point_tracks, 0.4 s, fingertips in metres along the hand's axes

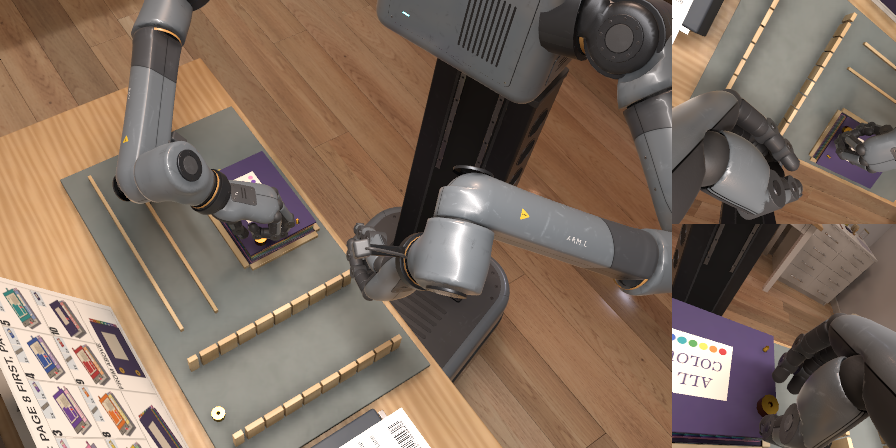R -123 8 1207, -1 56 83, 98 -14 11, 31, tips 17 23 124, 26 71 125, 6 71 125, -13 40 66. L 32 21 995, -32 -55 77, 11 -83 -54, 5, tips 17 -36 124, 24 -58 124, 6 -58 124, -14 -58 121. Camera 1091, 6 -56 -83
0: (251.0, 182.8, 1.107)
1: (241.1, 230.5, 1.204)
2: (273.2, 226.0, 1.210)
3 thumb: (0.017, 0.023, 0.124)
4 index: (0.026, 0.071, 0.125)
5 middle: (0.006, 0.071, 0.125)
6 ring: (-0.013, 0.040, 0.066)
10: (395.0, 295.7, 0.902)
11: (360.9, 230.8, 0.988)
12: (358.3, 246.8, 1.002)
13 thumb: (0.017, -0.036, 0.124)
14 index: (0.024, -0.058, 0.124)
15 middle: (0.006, -0.058, 0.124)
16 ring: (-0.014, -0.058, 0.121)

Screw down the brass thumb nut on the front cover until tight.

0: (253.8, 183.0, 1.104)
1: (243.9, 233.3, 1.198)
2: (273.6, 221.6, 1.211)
4 index: (0.026, 0.072, 0.124)
10: (395.2, 295.7, 0.902)
11: (361.1, 230.7, 0.988)
12: (358.5, 246.8, 1.002)
13 thumb: (0.017, -0.036, 0.123)
14 index: (0.024, -0.057, 0.124)
15 middle: (0.006, -0.058, 0.125)
